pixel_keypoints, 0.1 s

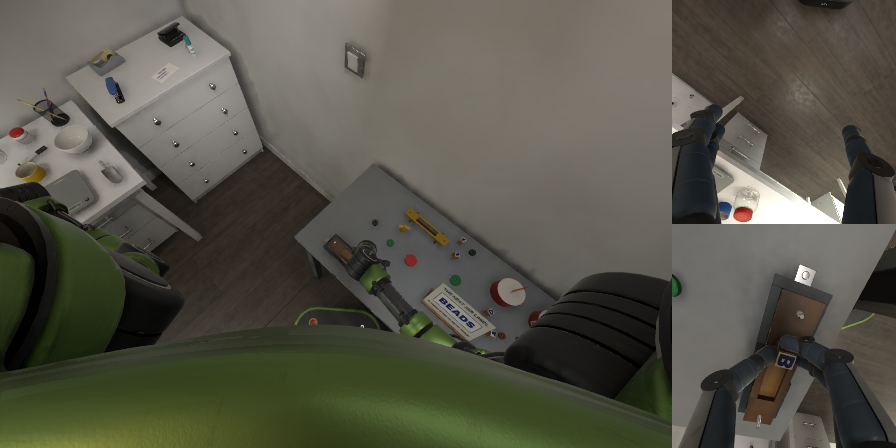R 96 149 984, -1 42 91, -33 85 -40, 8, tips 0 -16 145, 12 4 145, -12 16 147. L -721 99 789, 0 39 92, -8 92 -39, 126, tips 0 75 145, 12 -74 147, -12 -74 147. Base. Camera 1029, 0 -39 -92

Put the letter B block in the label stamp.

R528543500526551502524566498t500498500i500502500m500502500 L218529500246585500267514500
